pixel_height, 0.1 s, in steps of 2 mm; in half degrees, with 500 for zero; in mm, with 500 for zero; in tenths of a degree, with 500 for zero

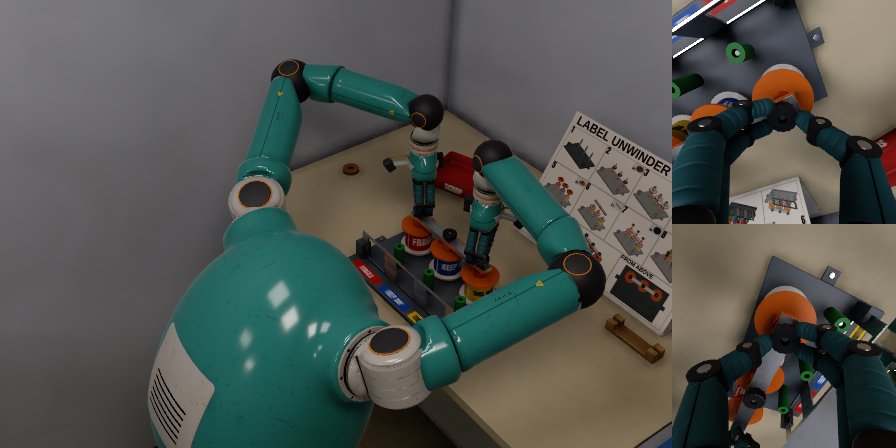R 270 1125 1295, 0 100 1, -49 1 -87, 20, tips 0 -19 145, 12 18 146, -12 17 146. L 158 1126 1461, -1 100 0, -10 0 100, 19, tips 0 19 144, 12 -17 145, -12 -18 145. Base. Camera 2104, -1 63 78, 100 2 0

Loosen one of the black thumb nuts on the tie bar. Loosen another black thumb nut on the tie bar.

R482255490499441499486t500503499i500498500m500498499 L419205490501441500486t500496499i500503499m500503499 B500500500
